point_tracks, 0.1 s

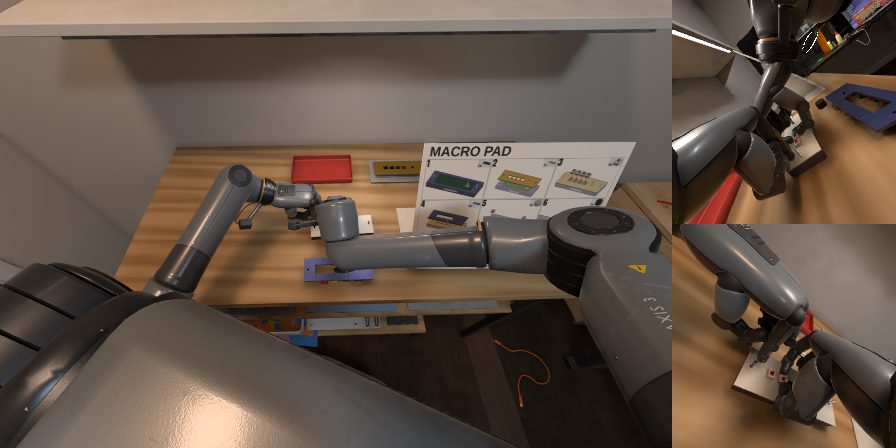R -5 4 696, 0 54 84, 9 -84 53, 2, tips 17 32 107, 25 58 109, 6 44 68, -13 40 59. L -54 -17 695, 41 47 78, -91 31 29, 0, tips 23 -43 81, 23 -47 124, 6 -44 75, -13 -41 67. Head 22 56. Camera 598, 0 -56 -83
0: (333.1, 197.0, 0.595)
1: (332.9, 228.2, 0.690)
2: (333.7, 221.2, 0.702)
3: (0.017, 0.032, 0.107)
4: (0.025, 0.058, 0.109)
5: (0.006, 0.044, 0.068)
6: (-0.013, 0.040, 0.059)
10: (290.7, 191.5, 0.601)
11: (311.6, 218.0, 0.698)
12: (318.2, 215.6, 0.692)
13: (0.023, -0.043, 0.081)
14: (0.023, -0.047, 0.124)
15: (0.006, -0.044, 0.075)
16: (-0.013, -0.041, 0.067)
head: (0.382, 0.978)

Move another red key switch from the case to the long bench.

0: (333.4, 196.6, 0.595)
1: (333.3, 227.6, 0.690)
2: (334.0, 221.3, 0.701)
3: (0.019, 0.046, 0.101)
4: (0.024, 0.044, 0.101)
5: (0.006, 0.044, 0.065)
6: (-0.013, 0.041, 0.057)
10: (291.0, 192.6, 0.605)
11: (311.6, 218.9, 0.702)
12: (318.1, 216.6, 0.696)
13: (0.023, -0.044, 0.081)
14: (0.023, -0.046, 0.124)
